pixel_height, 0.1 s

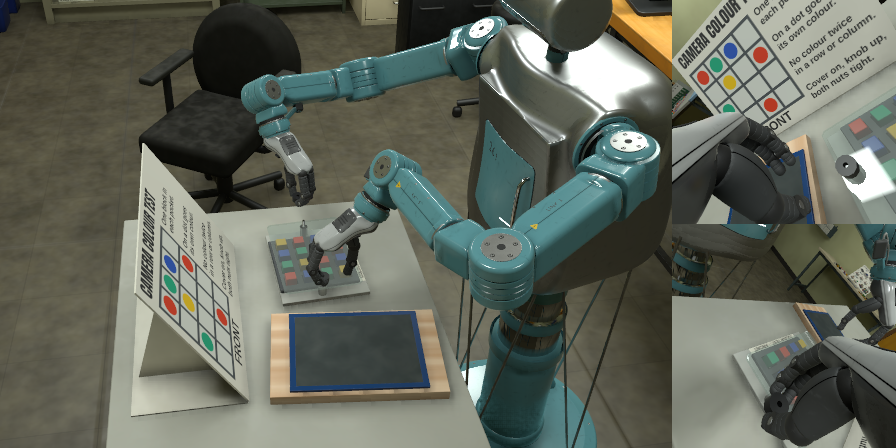R -64 943 1356, 0 100 1, 57 0 -82, 18, tips 15 30 124, 24 63 126, 6 62 126. L 13 920 1081, 0 100 1, 90 -1 43, 35, tips 15 -22 125, 24 -72 125, 6 -71 126. Base. Camera 1024, 1 60 80, 100 -2 0

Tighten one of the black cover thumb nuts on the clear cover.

R299199081500481500485t500510497i499494498m500494498 L330268101499481500499t500500500i500500501m500500500 B500500500
